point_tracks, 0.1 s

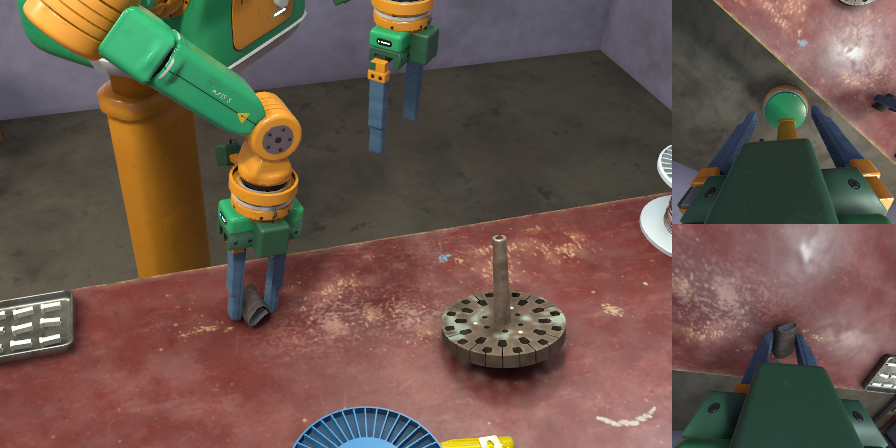R -94 90 890, -13 81 57, -89 16 -42, 32. L 72 -121 968, -1 78 62, -50 54 -68, 80. Camera 641, 1 -78 -62
0: (259.5, 216.5, 0.821)
1: (273.3, 298.2, 0.901)
2: (230.3, 307.6, 0.879)
10: (399.6, 33.9, 0.893)
11: (374.6, 143.7, 0.934)
12: (411.4, 107.0, 1.002)

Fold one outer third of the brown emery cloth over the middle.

0: (249.6, 220.1, 0.818)
1: (270.2, 298.9, 0.899)
2: (235.3, 309.3, 0.884)
10: (400.3, 34.2, 0.893)
11: (375.2, 143.9, 0.935)
12: (412.0, 107.2, 1.002)
